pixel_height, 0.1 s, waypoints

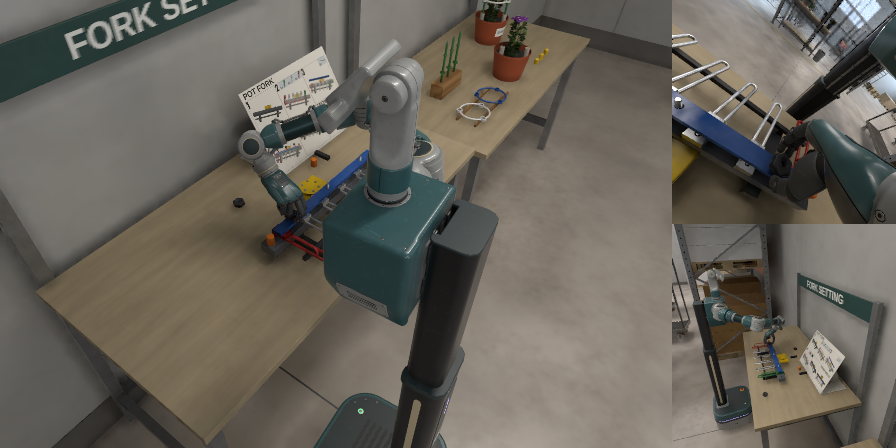R -126 965 1027, 0 100 0, 80 0 -60, 34, tips 15 22 124, 24 71 125, 6 72 125, -10 40 61, -22 40 55. Base. Camera 1074, 0 70 71, 100 0 0

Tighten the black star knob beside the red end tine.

R292213111500500500507t500498500i500502500m500502500r500500501l501499503 B501499500
